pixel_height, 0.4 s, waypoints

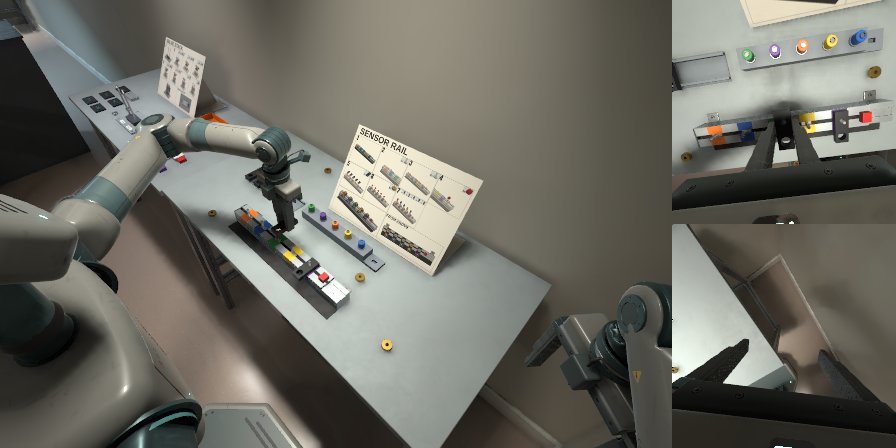R 328 570 166, 0 100 0, 7 0 -100, 128. L -154 697 691, 0 100 1, 70 1 -71, 29. Base. Camera 814, -1 71 70, 100 1 0

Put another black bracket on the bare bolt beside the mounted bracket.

R556406244500500500500 L287242097499500500472 B500500500
